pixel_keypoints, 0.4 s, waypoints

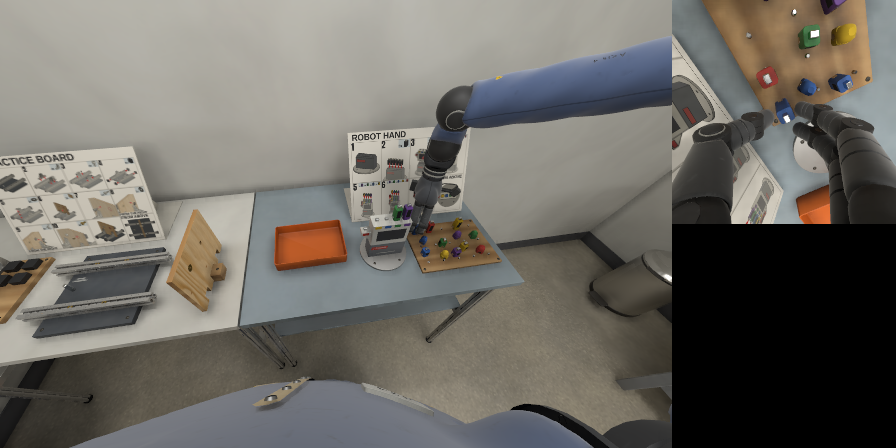R 262 -2 743, -4 74 67, -32 63 -71, 25, tips 0 -24 177, 15 23 178, -15 23 178. Base. Camera 613, 0 -66 -75

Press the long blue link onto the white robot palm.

R589453500578492495577502505t500506500i500496500m500495500 B500500500
